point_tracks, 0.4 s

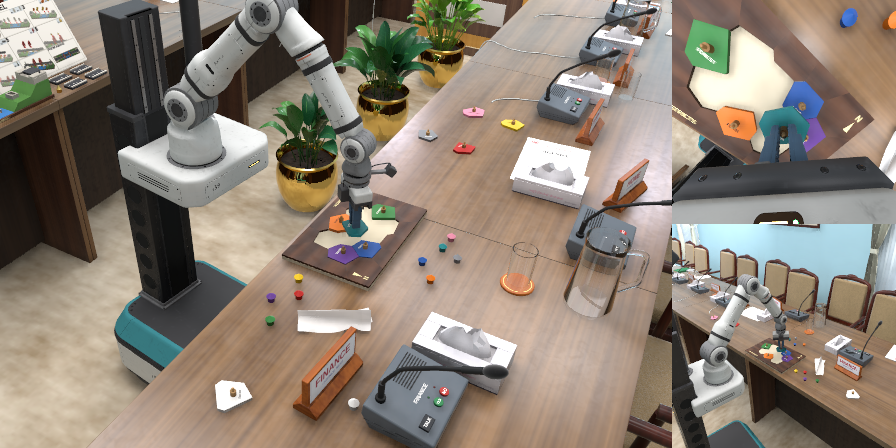R 49 -7 1729, -2 81 59, 31 57 -76, 12. Base. Camera 1105, 3 -80 -59
0: (355.7, 181.3, 1.658)
1: (351.8, 216.9, 1.741)
2: (355.8, 223.8, 1.717)
base: (0.000, 0.000, 0.000)

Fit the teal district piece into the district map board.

0: (349.9, 187.3, 1.693)
1: (347.7, 223.0, 1.772)
2: (348.6, 227.5, 1.757)
